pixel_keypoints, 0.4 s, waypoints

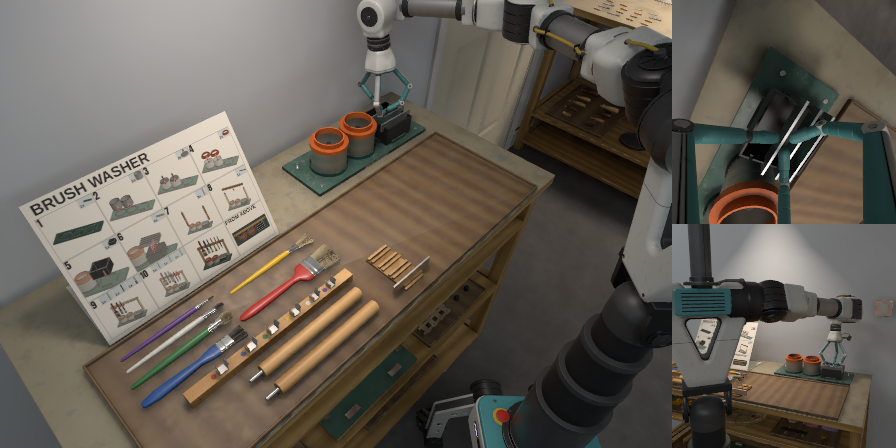R 139 -298 1405, 14 77 62, 69 38 -62, 15, tips 0 -14 168, 11 7 167, -12 7 167. Base. Camera 851, 2 -70 -72

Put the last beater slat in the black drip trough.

R544268486545328485551332488t500500500i500500500m500500500 B500500500
